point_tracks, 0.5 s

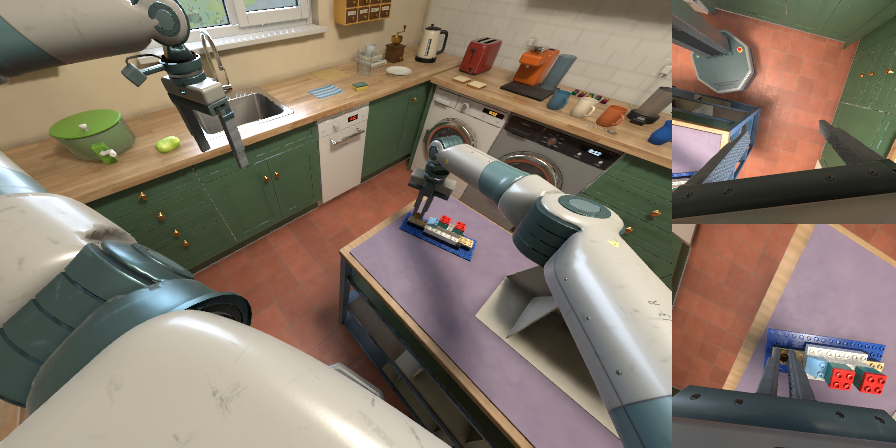R 299 -38 813, 0 63 78, 84 42 -35, 14. L -288 -178 568, 0 63 77, -86 -39 32, 128. Base. Camera 1532, 0 -63 -78
0: (428.3, 187.7, 0.720)
1: (413.0, 210.7, 0.818)
2: (422.2, 214.6, 0.807)
10: (199.4, 103.3, 0.475)
11: (202.1, 144.6, 0.592)
12: (242.8, 161.7, 0.544)
base: (0.000, 0.000, 0.000)

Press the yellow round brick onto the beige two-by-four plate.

0: (428.9, 187.2, 0.717)
1: (415.4, 211.2, 0.813)
2: (420.8, 213.5, 0.806)
10: (199.7, 102.9, 0.475)
11: (202.2, 144.3, 0.592)
12: (243.0, 161.5, 0.544)
